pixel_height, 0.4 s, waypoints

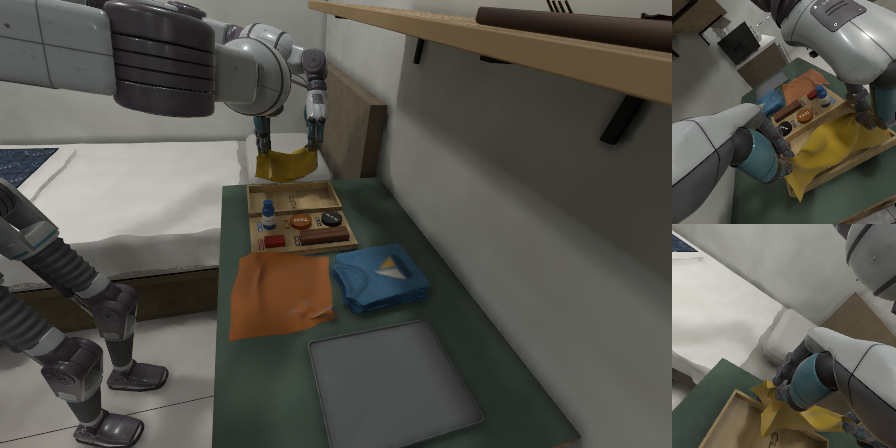R -200 407 960, -1 100 0, -26 0 97, 0, tips 22 46 153, 34 62 155, 8 61 154. L -43 406 1004, 0 100 -1, -26 1 97, 0, tips 22 -49 153, 33 -66 155, 9 -65 154. Base. Camera 590, 5 59 81, 100 -8 0

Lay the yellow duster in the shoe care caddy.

R265161122501500499500t502517495i496491496m499492496 L312158124501500500500t501485495i498509497m499507497 B500500500
